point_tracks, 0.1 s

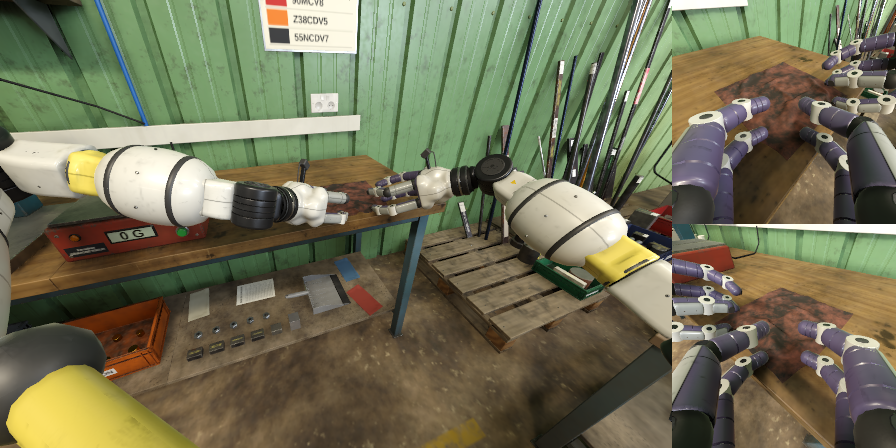R 155 -101 833, -79 8 61, 51 -46 73, 46, tips 29 -36 235, 29 36 235, -29 43 235, -29 -42 235. L -21 -71 786, 43 -10 90, 88 25 -40, 46, tips 29 36 235, 29 -36 235, -29 -42 235, -29 42 235. Camera 1259, 0 -85 -53
0: (412.7, 188.5, 0.760)
1: (375.4, 197.8, 0.809)
2: (382.5, 191.0, 0.857)
3: (0.029, -0.036, 0.235)
4: (0.029, 0.036, 0.235)
5: (-0.029, 0.043, 0.235)
6: (-0.029, -0.042, 0.235)
10: (309.6, 202.2, 0.679)
11: (337.4, 203.6, 0.773)
12: (320.1, 199.4, 0.799)
13: (0.029, 0.036, 0.235)
14: (0.029, -0.036, 0.235)
15: (-0.029, -0.042, 0.235)
16: (-0.029, 0.042, 0.235)

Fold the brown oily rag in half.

0: (413.8, 188.6, 0.760)
1: (376.4, 197.9, 0.810)
2: (383.4, 191.1, 0.857)
4: (0.029, 0.036, 0.234)
5: (-0.029, 0.038, 0.235)
6: (-0.029, -0.039, 0.235)
10: (308.5, 202.8, 0.678)
11: (336.5, 204.2, 0.772)
12: (319.2, 199.9, 0.798)
15: (-0.029, -0.038, 0.235)
16: (-0.029, 0.039, 0.235)
